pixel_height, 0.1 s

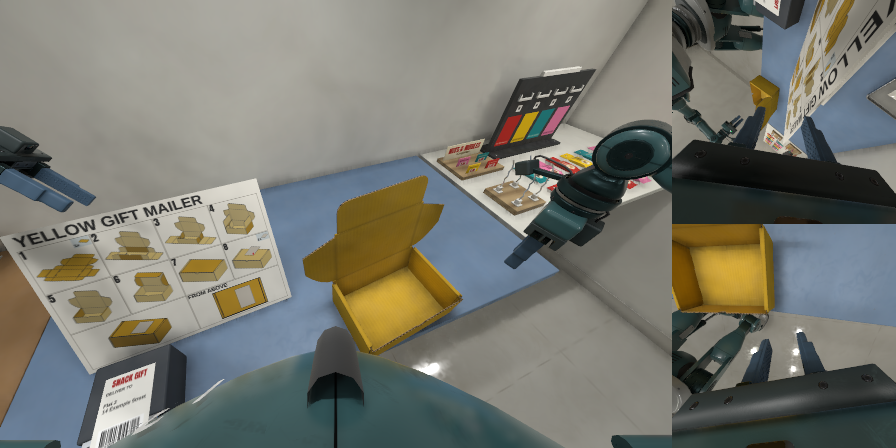R 331 348 269, -14 99 0, 76 11 64, 36. L -423 245 301, 70 71 -12, -35 48 80, 52. Base. Head 0 45. Camera 561, 0 71 71, 100 0 0

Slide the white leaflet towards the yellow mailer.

R518254213 L085200293499500500493 B500500500 E499500
